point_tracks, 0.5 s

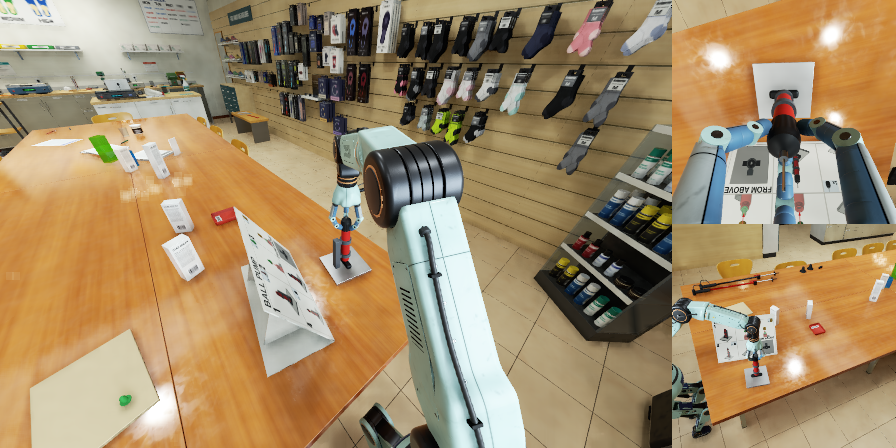R 32 0 754, 0 80 59, -6 59 -80, 29, tips 0 -24 145, 20 13 147, -17 11 146. Base. Camera 650, 0 -80 -59
0: (345.6, 191.2, 0.682)
1: (344.8, 218.7, 0.773)
2: (344.3, 227.4, 0.734)
3: (0.000, -0.024, 0.145)
4: (0.020, 0.013, 0.147)
5: (-0.017, 0.011, 0.146)
base: (0.000, 0.000, 0.000)

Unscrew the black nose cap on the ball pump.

0: (346.2, 190.8, 0.683)
1: (349.4, 217.4, 0.778)
2: (340.4, 228.1, 0.729)
3: (0.000, -0.031, 0.146)
4: (0.027, 0.016, 0.147)
5: (-0.029, 0.017, 0.146)
